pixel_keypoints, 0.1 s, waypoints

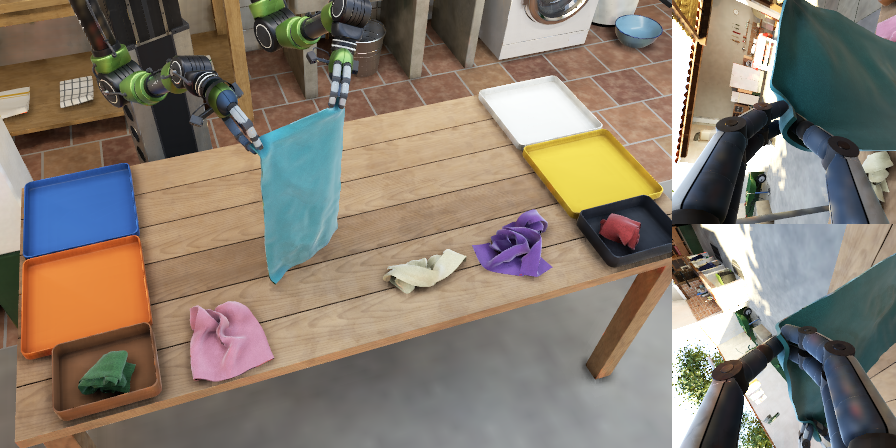R -173 -174 1353, 61 79 6, -23 11 97, 0, tips 0 -7 147, 12 6 148, -12 5 148. L 1 -279 1444, -9 88 -46, -20 44 88, 0, tips 0 8 147, 12 -4 148, -12 -6 148. Base. Camera 1393, 0 -67 -74

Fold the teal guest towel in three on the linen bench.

R385313500420377500419380500t500512494i500491496m500491496 L504260500t500488495i500509496m500509496 B500500500
